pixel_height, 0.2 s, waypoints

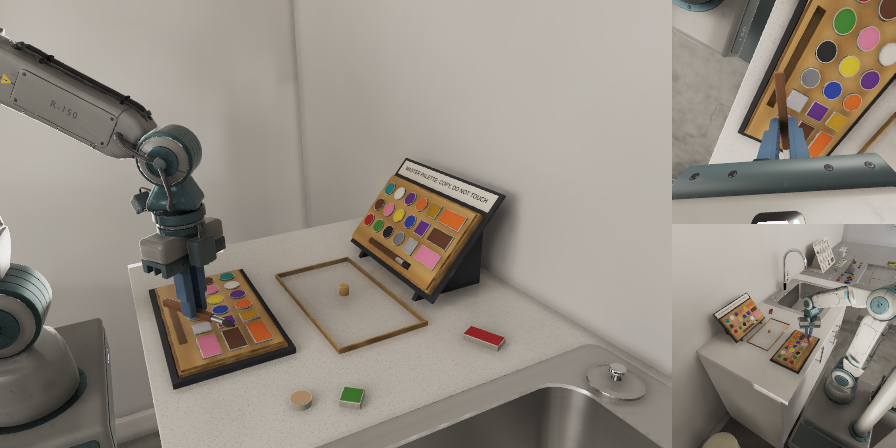R -221 372 648, 0 100 0, 52 0 85, 10. Base. Camera 447, -1 36 93, 100 4 0

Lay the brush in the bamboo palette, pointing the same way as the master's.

R183298072500532501498 B500500500
